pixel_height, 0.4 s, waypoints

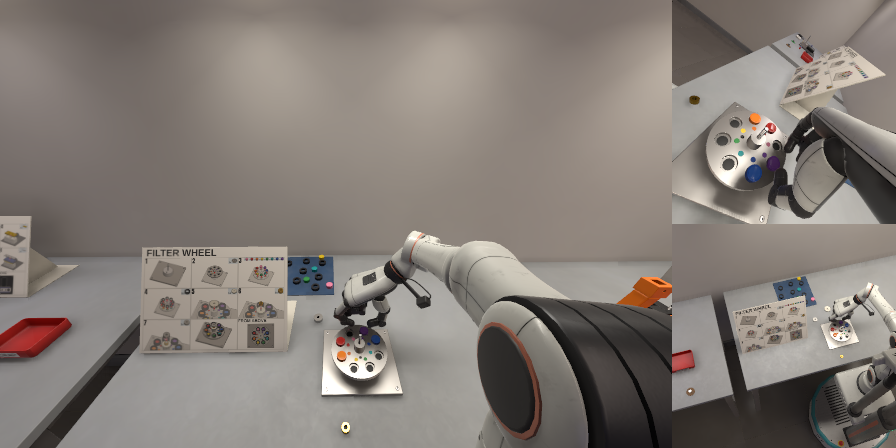R 74 572 445, 0 100 1, -100 0 6, 18, tips 25 40 154, 24 95 157, 9 63 95, -14 58 85, -30 56 76. Base. Camera 629, 0 47 88, 100 0 0

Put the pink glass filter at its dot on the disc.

R340294052499530500499t500499500i500499499m499499511r500500507l500501507 B500500500
